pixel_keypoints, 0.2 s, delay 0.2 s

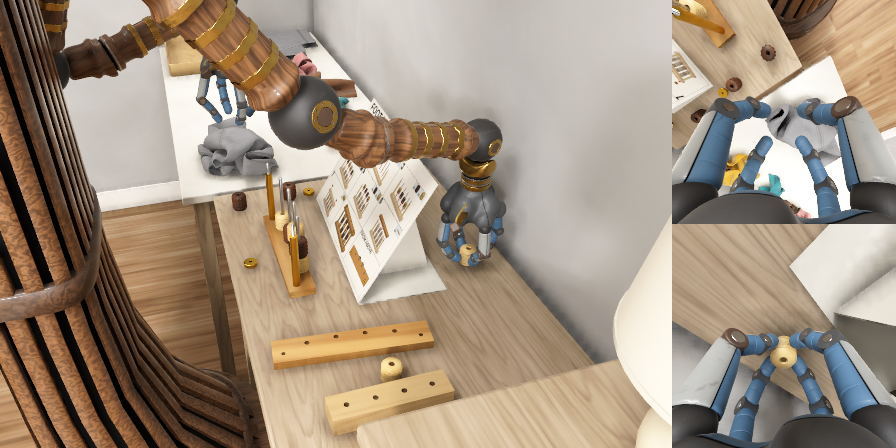R 289 62 1334, 5 79 61, -28 -58 77, 30, tips 0 -24 179, 24 0 179, 0 26 178, -27 0 178. L -257 -279 1523, 1 83 56, -88 27 -38, 59, tips 0 39 179, 39 0 179, 0 -39 179, -39 0 179. Base. Camera 836, -2 -83 -56

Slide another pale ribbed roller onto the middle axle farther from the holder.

R638443477636519482629504474t500512493i481500490m500484491r519500491 L392264500381339499413328501t500500501i500500500m500500499r500500499 B500500500
